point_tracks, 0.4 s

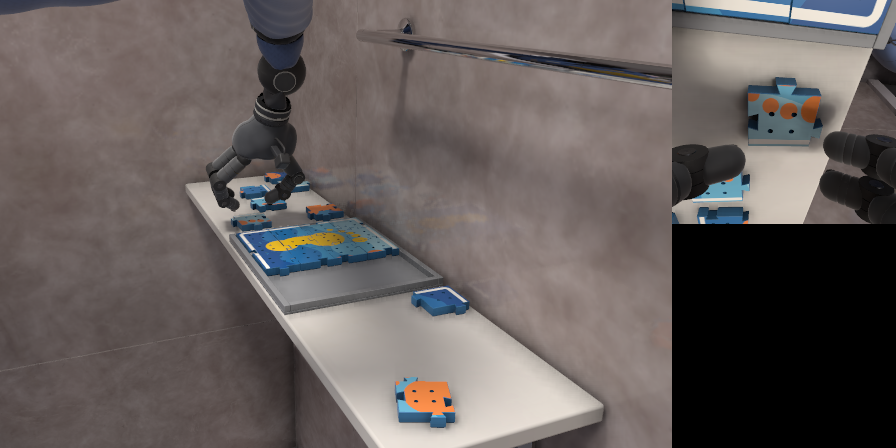R -156 -42 1213, -27 76 59, -89 4 -46, 53, tips 0 -38 162, 15 36 163, -15 37 164. Base. Camera 403, 0 -94 -33
0: (262.6, 145.1, 1.142)
1: (268.0, 199.4, 1.230)
2: (230.2, 200.5, 1.197)
3: (0.000, -0.038, 0.162)
4: (0.015, 0.036, 0.163)
5: (-0.015, 0.037, 0.164)
base: (0.000, 0.000, 0.000)

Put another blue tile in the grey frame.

0: (262.5, 148.5, 1.143)
1: (268.1, 201.9, 1.231)
2: (229.9, 202.9, 1.199)
5: (-0.015, 0.038, 0.164)
base: (0.000, 0.000, -0.001)
